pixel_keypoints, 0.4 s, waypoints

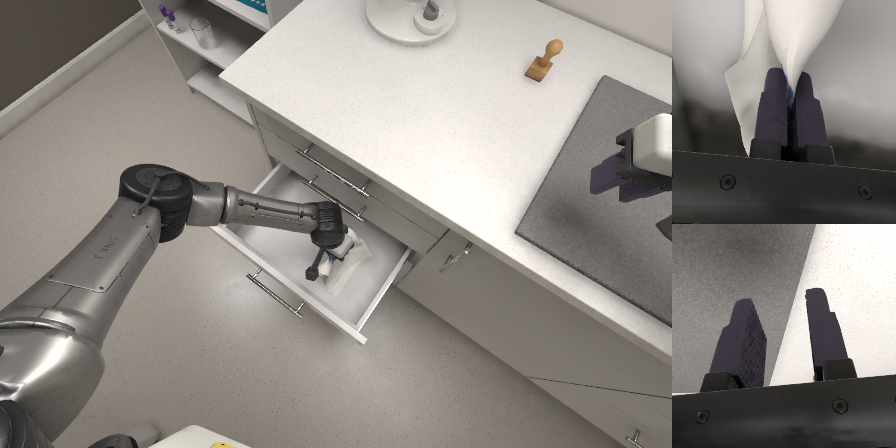R 373 -55 425, -6 26 96, -96 -27 1, 30. L -2 73 850, 11 44 89, -80 -49 34, 3. Base. Camera 1425, 0 -36 -93

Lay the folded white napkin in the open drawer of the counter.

R874366500 L455483611469516585473519586 B500500500
